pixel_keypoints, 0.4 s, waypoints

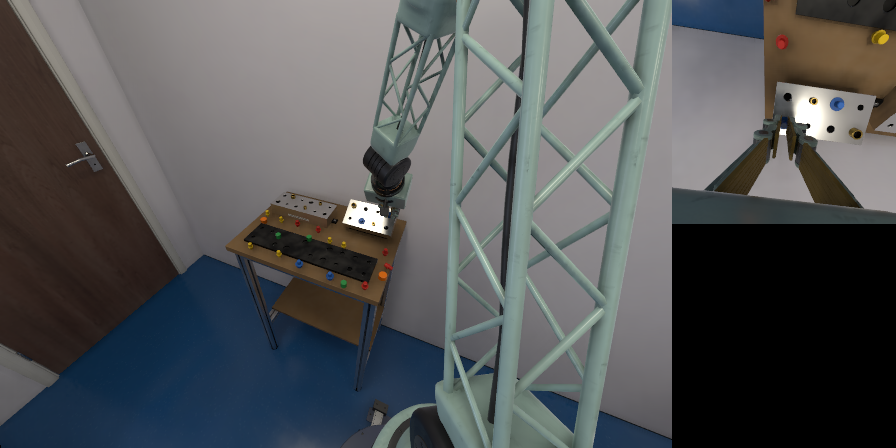R 198 -42 890, 23 31 92, -92 -25 31, 11. Base. Head -21 39. Camera 1523, 0 -78 -63

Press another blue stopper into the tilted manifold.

R552462498559483496547479500 B500500500 E500500
